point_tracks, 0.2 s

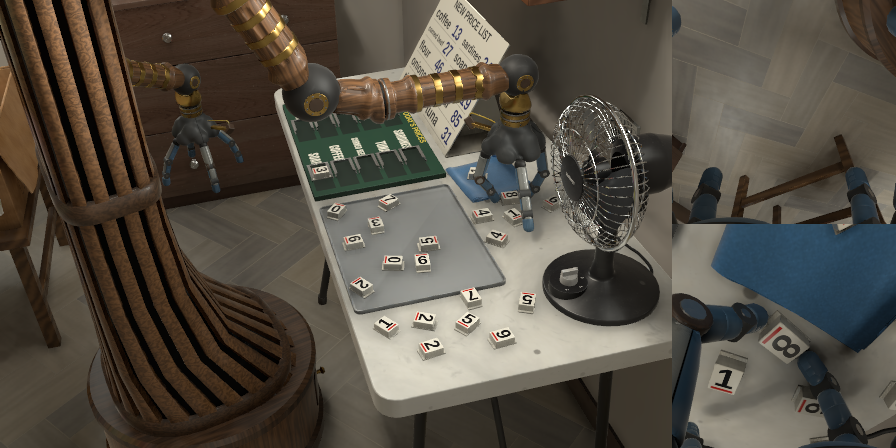R 380 -66 1774, 8 81 59, 99 -10 2, 45, tips 0 -32 179, 146 0 157, 0 32 179, -145 0 158. L -379 -157 2333, 8 81 58, 44 50 -75, 195, tips 0 110 179, 110 0 179, 0 -110 179, -110 0 179. Base. Camera 1774, -8 -81 -58
0: (512.3, 145.0, 1.704)
1: (494.7, 194.1, 1.774)
2: (524.2, 191.0, 1.775)
3: (0.000, -0.032, 0.179)
4: (0.146, 0.000, 0.157)
5: (0.000, 0.032, 0.179)
6: (-0.145, 0.000, 0.158)
10: (194.9, 131.5, 2.263)
11: (214.7, 185.7, 2.252)
12: (190.9, 151.8, 2.414)
13: (0.000, 0.110, 0.179)
14: (0.110, 0.000, 0.179)
15: (0.000, -0.110, 0.179)
16: (-0.110, 0.000, 0.179)
base: (0.000, 0.000, 0.000)

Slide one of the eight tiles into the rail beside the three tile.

0: (512.3, 145.0, 1.704)
1: (496.3, 194.0, 1.774)
2: (522.6, 191.2, 1.775)
3: (0.000, -0.026, 0.179)
5: (0.000, 0.026, 0.179)
6: (-0.146, 0.000, 0.158)
10: (194.9, 131.6, 2.263)
11: (214.7, 185.7, 2.252)
12: (190.9, 151.8, 2.414)
